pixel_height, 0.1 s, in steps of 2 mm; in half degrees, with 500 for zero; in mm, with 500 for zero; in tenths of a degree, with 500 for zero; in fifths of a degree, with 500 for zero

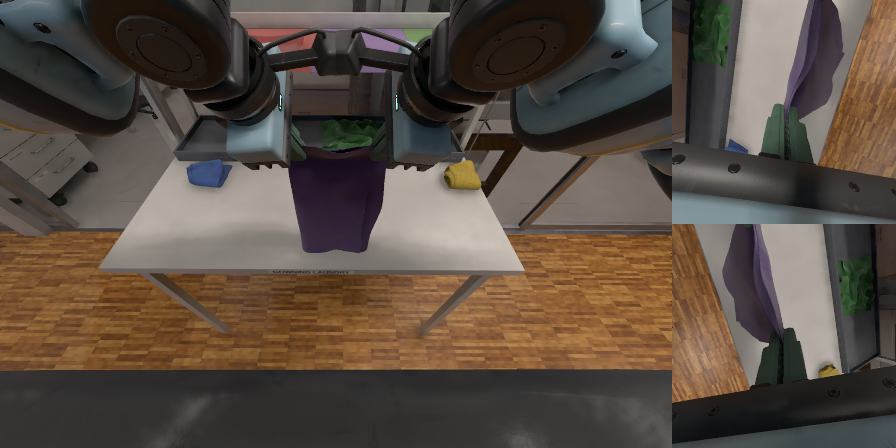R 62 202 295, -20 83 52, 1 -52 85, 2. L -56 204 298, 21 84 50, -1 51 -86, 2. Base. Head 0 52. Camera 1346, 0 78 62, 100 0 0

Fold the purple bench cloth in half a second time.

R380157571495500500498 L295157570496500500498 B500500500 E500500
